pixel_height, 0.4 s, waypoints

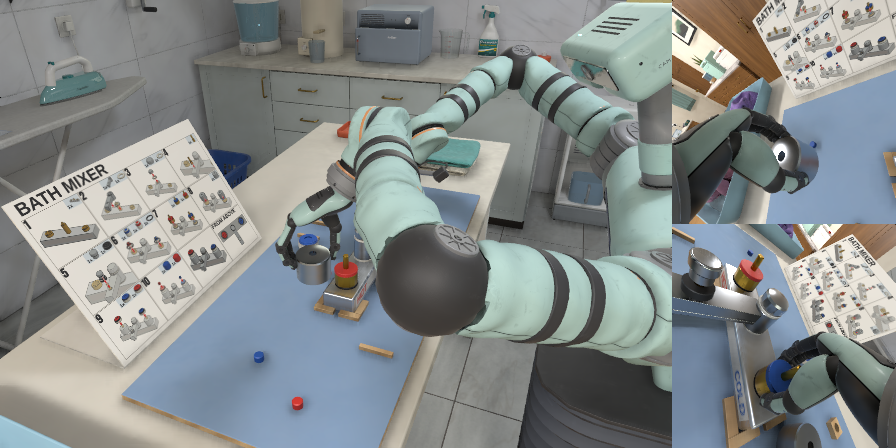R 76 515 893, 0 100 0, -96 0 -29, 37, tips 13 14 105, 20 65 106, 5 64 106. L -45 403 610, 0 100 0, 97 0 25, 43, tips 13 -12 104, 20 -66 105, 5 -69 105. Base. Camera 587, -1 50 87, 100 3 0

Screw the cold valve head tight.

R379223073500500500481t503531490i498483496m500484495 L312255185500500500485t500484498i499507499m501509498
